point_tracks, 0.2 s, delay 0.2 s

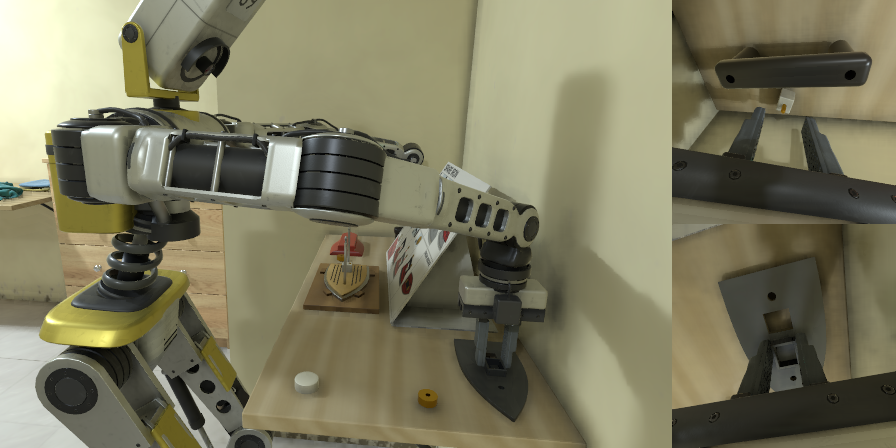R 238 201 619, -1 97 25, 99 4 -12, 27. L 248 -12 1259, 15 88 46, -93 -2 36, 42. Base. Camera 363, 2 -97 -24
0: (501.1, 282.0, 0.589)
1: (476.3, 354.7, 0.622)
2: (508.2, 357.2, 0.616)
10: (412.9, 183.1, 1.204)
11: (405.5, 218.8, 1.270)
12: (425.9, 219.2, 1.247)
base: (0.000, 0.000, 0.000)

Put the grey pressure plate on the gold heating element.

0: (498.7, 272.3, 0.584)
1: (477.3, 346.2, 0.617)
2: (502.5, 348.2, 0.612)
